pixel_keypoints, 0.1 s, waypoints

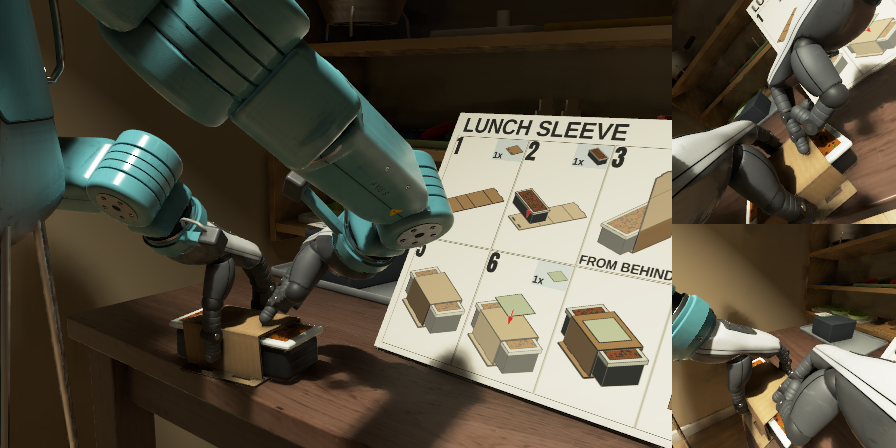R -69 96 798, -64 75 18, 4 -20 98, 0, tips 21 44 80, 17 48 125, 6 44 74. L -106 116 833, 7 95 29, -49 28 -82, 75, tips 15 -1 126, 21 -91 126, 4 -92 125. Base. Camera 310, -1 -98 -19

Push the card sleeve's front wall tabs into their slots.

R505512499433645499435636499t500500500i499502501m500500500 L391501500376683501425634497t500501500i500500500m500500500 B500500500
